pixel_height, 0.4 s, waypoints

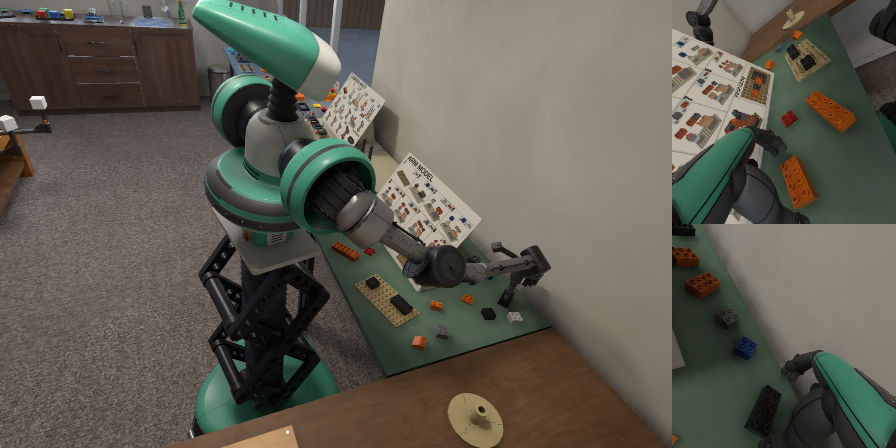R 645 825 836, 0 100 0, 60 0 80, 84, tips 15 -3 125, 24 96 126, 6 97 125, -10 40 66, -21 39 60. L 148 841 1127, -1 100 1, -72 -1 70, 84, tips 15 3 124, 23 -96 125, 7 -97 125, -10 -40 66, -21 -39 59. Base. Camera 884, 7 60 79, 99 -11 0

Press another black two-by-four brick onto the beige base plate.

R510288053500500500499t500501500i500500500m500501500r500500499l501499500 L350220044500500500501t500499500i500500500m500500500r500500500l500500500 B499500500
